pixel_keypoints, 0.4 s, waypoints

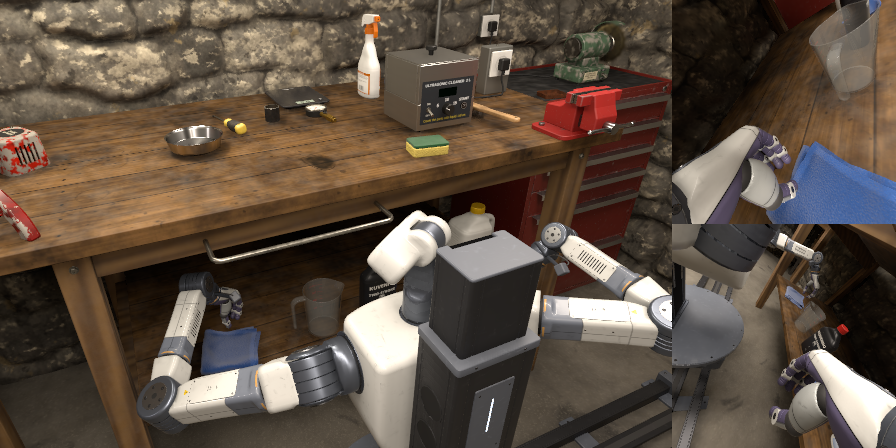R 467 209 1338, 3 86 51, -100 -2 9, 30, tips 15 24 125, 21 70 126, 4 69 125, -13 70 121, -28 72 109. L -308 283 1452, 2 87 49, -35 47 -81, 24, tips 15 -27 124, 21 -66 125, 4 -67 125, -13 -67 121, -28 -69 109. Base. Camera 1477, -2 -87 -50

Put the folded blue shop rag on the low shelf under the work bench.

R676559500676613500661612500t500500500i500501500r500500500l500500500 L406592504410648504411629510t500500500i500499500m500500500r501500500l500500500 B500500500
